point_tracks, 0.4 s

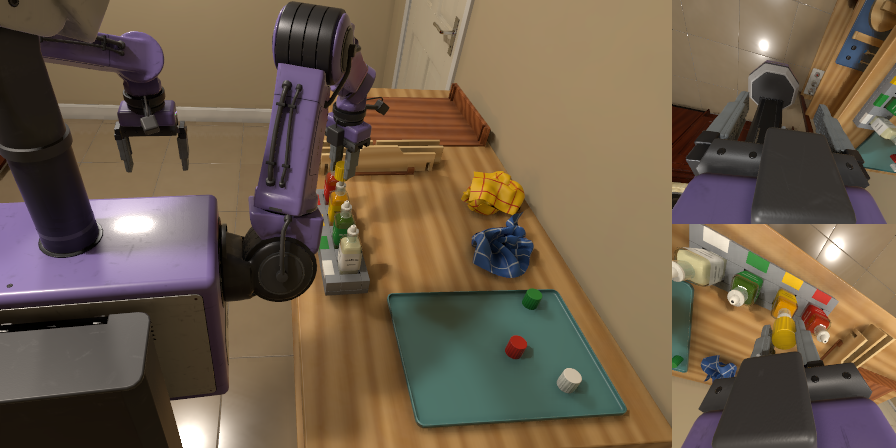R 15 -125 1079, -9 76 65, -71 -50 50, 32. L -351 -120 944, -8 75 65, 98 -5 19, 94. Base. Camera 801, 8 -76 -65
0: (347.2, 119.4, 1.001)
1: (350.1, 172.7, 1.066)
2: (333.6, 162.3, 1.092)
10: (145.8, 105.9, 0.866)
11: (186.6, 160.8, 0.955)
12: (125.6, 162.6, 0.934)
base: (0.000, 0.000, 0.000)

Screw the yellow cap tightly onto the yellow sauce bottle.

0: (347.0, 124.3, 1.009)
1: (344.8, 173.6, 1.082)
2: (338.5, 169.7, 1.091)
10: (145.7, 105.9, 0.866)
11: (186.5, 160.8, 0.955)
12: (125.5, 162.6, 0.934)
